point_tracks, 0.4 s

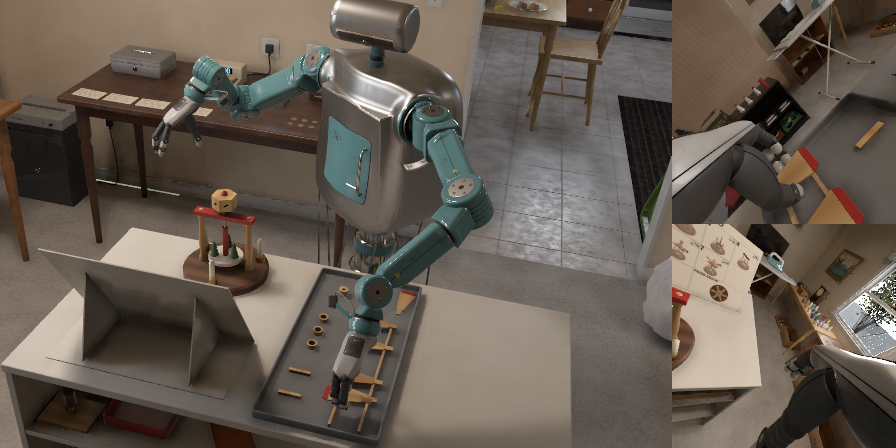R -432 -212 2060, -6 85 53, -83 25 -50, 96, tips 15 -12 123, 21 106 124, 4 106 125. L 16 348 1522, -6 85 52, 32 -48 82, 27, tips 15 -25 124, 21 -69 125, 4 -65 125. Base. Camera 1157, 6 -85 -53
0: (176.0, 105.4, 1.997)
1: (197.8, 141.8, 2.089)
2: (158.6, 150.3, 2.031)
3: (0.015, -0.012, 0.123)
4: (0.021, 0.106, 0.124)
5: (0.004, 0.106, 0.125)
10: (346.9, 348.7, 1.459)
11: (346.6, 386.2, 1.541)
12: (339.4, 401.6, 1.502)
13: (0.015, -0.025, 0.124)
14: (0.021, -0.069, 0.125)
15: (0.004, -0.065, 0.125)
base: (0.000, 0.000, 0.000)

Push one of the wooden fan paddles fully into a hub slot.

0: (176.0, 105.4, 1.997)
1: (197.8, 141.7, 2.089)
2: (158.6, 150.3, 2.031)
10: (324.6, 315.3, 1.500)
11: (324.8, 357.4, 1.572)
12: (318.3, 366.3, 1.546)
13: (0.015, -0.034, 0.122)
14: (0.021, -0.062, 0.124)
15: (0.004, -0.063, 0.124)
